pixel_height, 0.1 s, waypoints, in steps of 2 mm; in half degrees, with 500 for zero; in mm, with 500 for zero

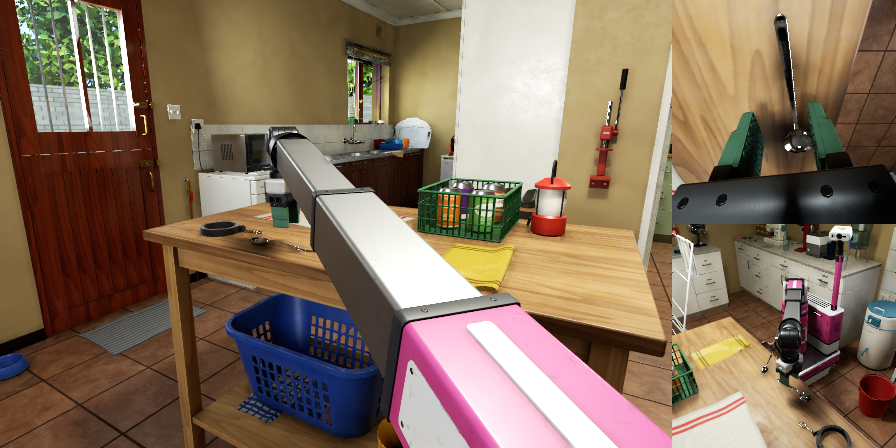R -121 217 953, 0 100 0, -37 0 -93, 44. Camera 1186, 0 23 97, 100 1 0

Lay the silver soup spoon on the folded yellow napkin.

R286219485500502501503
